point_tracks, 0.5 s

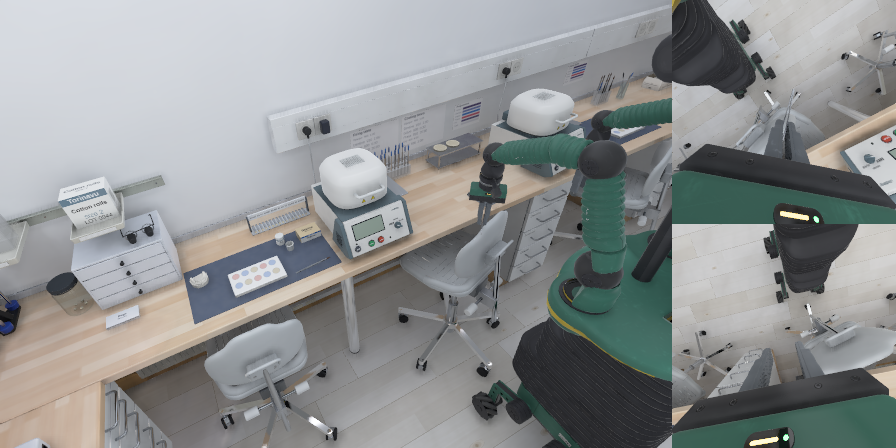R 915 -140 1393, 10 77 63, -89 35 -29, 40. L 514 -13 1300, 10 77 63, -94 -13 30, 7. Base. Camera 1115, -10 -77 -63
0: (588.8, 157.7, 1.318)
1: (583.7, 183.3, 1.402)
2: (572.5, 188.4, 1.385)
10: (486.8, 191.2, 1.224)
11: (477.2, 218.8, 1.304)
12: (485.3, 219.8, 1.296)
base: (0.000, 0.000, 0.000)

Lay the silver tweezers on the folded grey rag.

0: (589.0, 157.7, 1.318)
1: (583.9, 183.2, 1.402)
2: (572.7, 188.3, 1.385)
10: (487.1, 191.0, 1.224)
11: (477.8, 218.7, 1.304)
12: (485.3, 219.6, 1.296)
base: (0.000, -0.143, -0.001)
